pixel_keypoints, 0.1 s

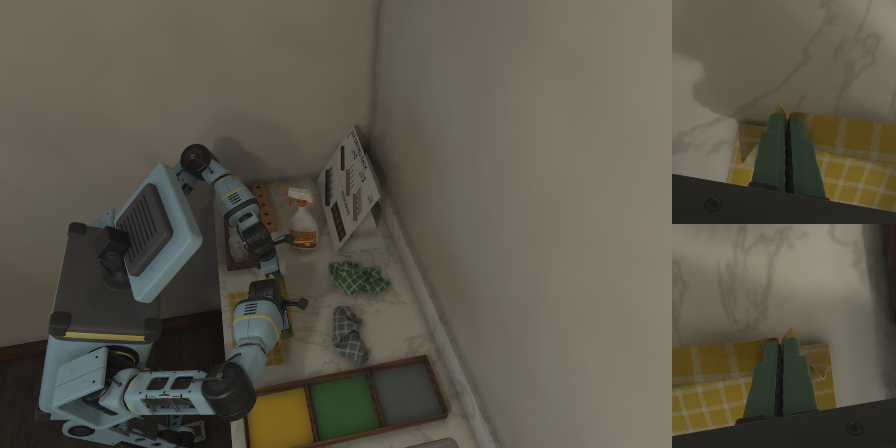R -142 317 1495, 23 64 73, 22 69 -68, 2. L -187 170 1638, 23 65 73, 22 69 -68, 2. Base. Camera 1396, 1 -70 -71

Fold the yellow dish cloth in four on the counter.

R430625492445653490445658494 L422541493437576495436572491 B500500500
